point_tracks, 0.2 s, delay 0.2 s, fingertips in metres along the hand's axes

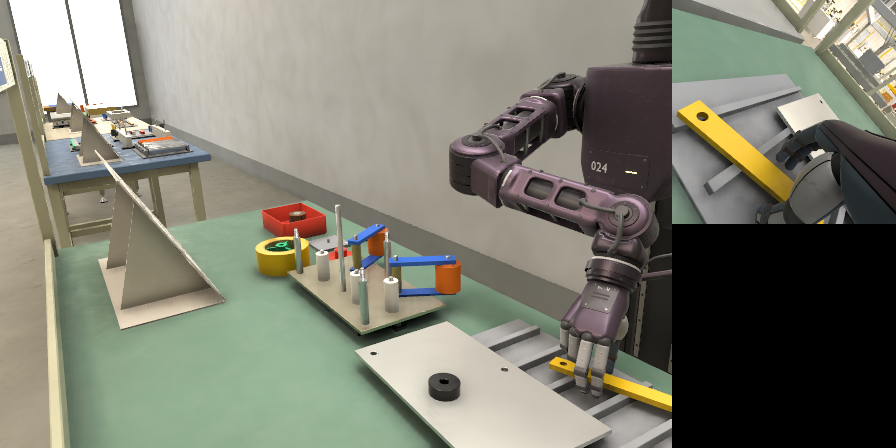R 336 194 694, 7 95 30, -70 26 -66, 45, tips 13 11 105, 20 68 106, 6 68 105, -8 34 55, -18 33 50. Base. Camera 445, -7 -95 -30
0: (606.6, 289.1, 0.658)
1: (608.0, 364.2, 0.716)
2: (588.8, 387.0, 0.673)
3 thumb: (0.013, 0.011, 0.105)
4 index: (0.020, 0.068, 0.106)
5 middle: (0.006, 0.068, 0.105)
6 ring: (-0.008, 0.034, 0.055)
7 little: (-0.018, 0.033, 0.050)
base: (0.000, 0.000, 0.000)

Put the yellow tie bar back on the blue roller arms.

0: (606.5, 288.8, 0.658)
1: (606.2, 365.8, 0.712)
2: (590.4, 384.5, 0.676)
3 thumb: (0.013, 0.016, 0.105)
4 index: (0.020, 0.061, 0.106)
5 middle: (0.006, 0.062, 0.105)
7 little: (-0.017, 0.033, 0.050)
